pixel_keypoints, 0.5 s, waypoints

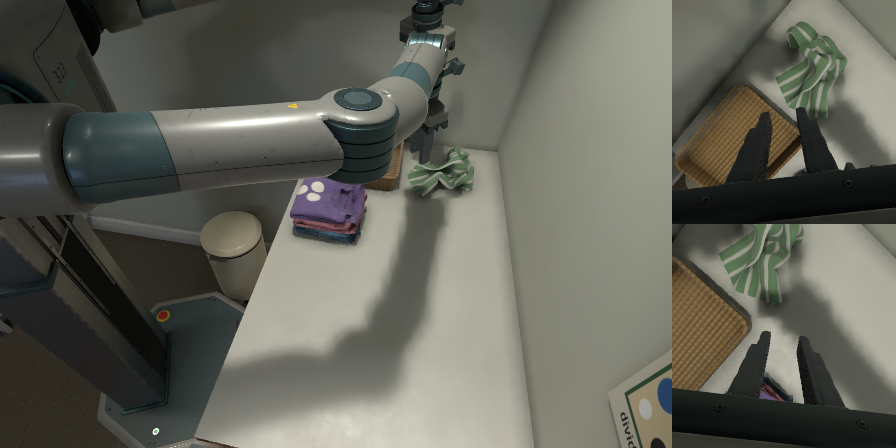R 202 -172 929, 14 56 82, 38 73 -56, 33. L 227 -346 989, 14 61 78, 62 56 -55, 31. Base. Camera 772, -1 -67 -74

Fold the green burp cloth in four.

R591310546590359539597379537 L599208519606281514596268518 B500500500
